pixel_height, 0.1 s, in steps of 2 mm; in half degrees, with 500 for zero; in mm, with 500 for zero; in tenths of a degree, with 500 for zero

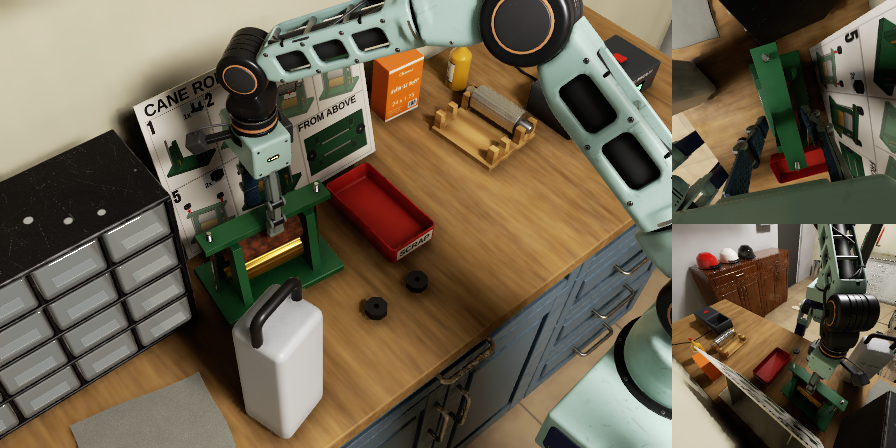R -99 892 757, 0 100 0, -54 0 84, 58. Base. Camera 1876, 1 77 63, 100 -1 0

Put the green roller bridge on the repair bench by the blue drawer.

R262211488500500500500
